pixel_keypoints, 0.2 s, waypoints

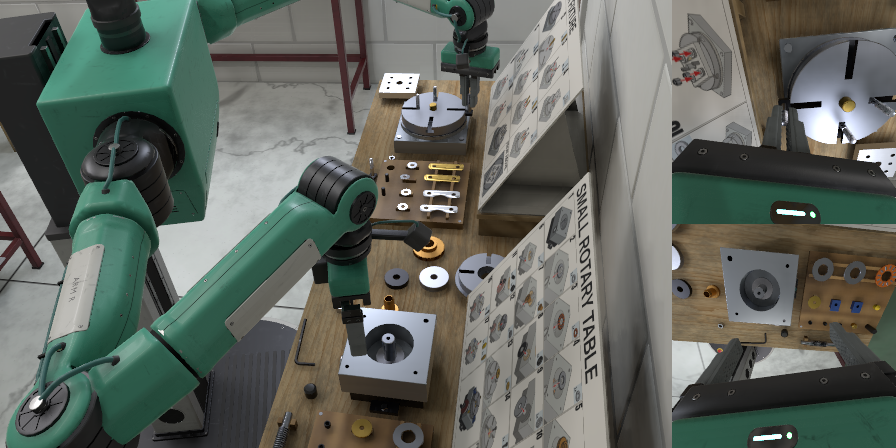R 26 118 919, 12 73 67, 4 67 -74, 110. L 287 -267 1464, 12 74 66, -88 -23 42, 7. Base. Camera 906, -12 -73 -67

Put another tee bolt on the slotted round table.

R509534500515577500521687500 L632239501627313500636316502 B500500500
